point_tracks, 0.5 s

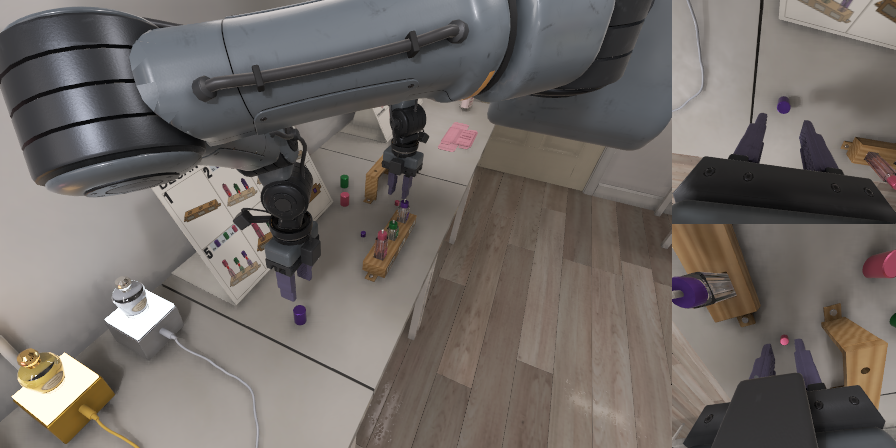R 174 -92 1039, 0 77 64, -85 -34 41, 30. L -73 109 693, 0 77 64, 46 -57 68, 46. Camera 1440, 0 -77 -64
0: (402.6, 151.5, 0.962)
1: (406.0, 192.8, 1.029)
2: (389.6, 187.4, 1.049)
10: (291.0, 233.2, 0.616)
11: (304.8, 270.3, 0.715)
12: (286.0, 294.3, 0.670)

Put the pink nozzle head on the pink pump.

0: (402.3, 157.1, 0.973)
1: (405.3, 197.8, 1.039)
2: (389.4, 192.0, 1.060)
10: (291.1, 233.2, 0.616)
11: (304.8, 270.2, 0.715)
12: (286.0, 294.2, 0.670)
